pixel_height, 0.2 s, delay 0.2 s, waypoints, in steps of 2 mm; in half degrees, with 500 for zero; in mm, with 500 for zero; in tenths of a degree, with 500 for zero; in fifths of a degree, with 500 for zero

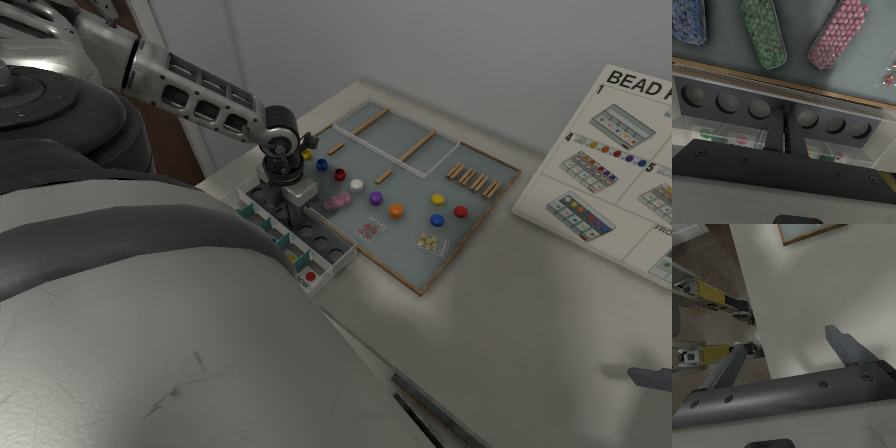R 309 399 40, -35 86 36, 71 0 70, 110. L -87 514 409, 1 100 0, 73 0 -68, 5. Base. Head 50 53. Camera 1342, 0 80 61, 100 0 0

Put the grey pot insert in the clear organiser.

R626420471500501501500 L292216414501499500517
